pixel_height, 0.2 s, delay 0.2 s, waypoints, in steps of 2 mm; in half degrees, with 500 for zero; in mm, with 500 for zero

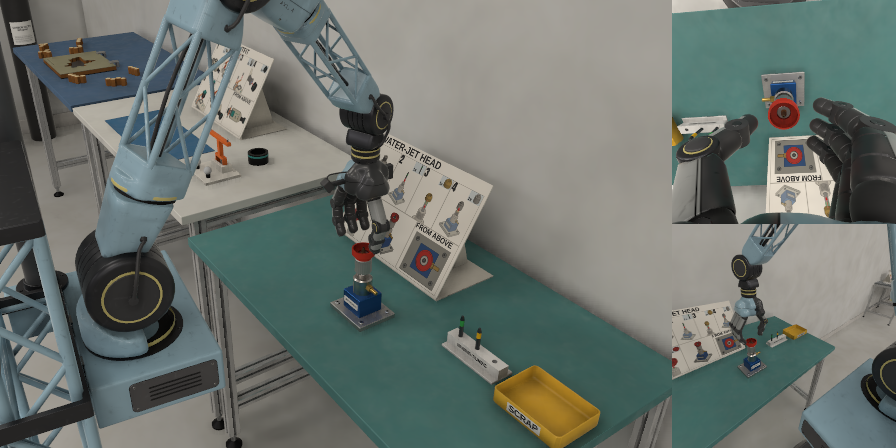R 60 725 1274, 0 100 0, -46 0 89, 71, tips 0 -48 176, 30 46 178, 0 46 178, -30 46 178. Camera 1734, 0 48 88, 100 0 0

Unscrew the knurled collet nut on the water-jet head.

R363234502500500500501t500500500i500501500m500500500r500500500
